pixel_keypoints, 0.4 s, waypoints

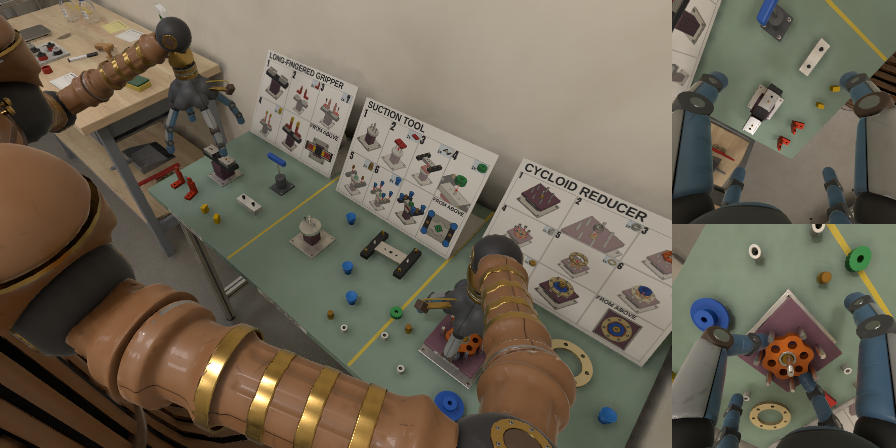R 279 248 892, 5 67 74, 69 -56 46, 68, tips 0 -42 178, 115 0 177, 0 46 178, -115 0 177. L -377 -265 1211, 5 68 73, 59 57 -57, 195, tips 0 110 179, 110 0 179, 0 -110 179, -110 0 179. Base. Camera 900, -6 -68 -73

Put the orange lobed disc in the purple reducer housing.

R639627500618688503637653497t500499500i500500500m500501500r499500499 L358308500 B500500500
